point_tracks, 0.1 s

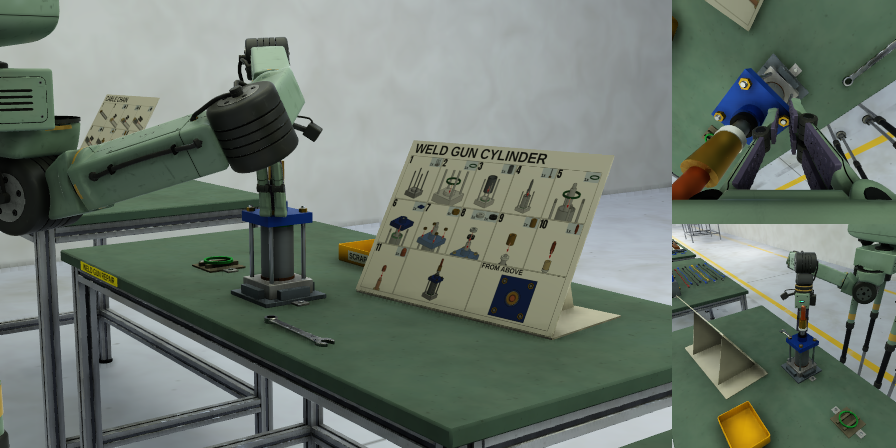R -104 -33 1625, 3 95 30, -18 30 -94, 13. Base. Camera 408, 0 -99 -17
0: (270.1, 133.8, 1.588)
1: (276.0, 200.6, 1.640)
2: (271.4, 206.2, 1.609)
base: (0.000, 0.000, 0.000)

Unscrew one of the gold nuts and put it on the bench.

0: (269.5, 133.1, 1.591)
1: (270.6, 200.2, 1.641)
2: (275.2, 204.8, 1.615)
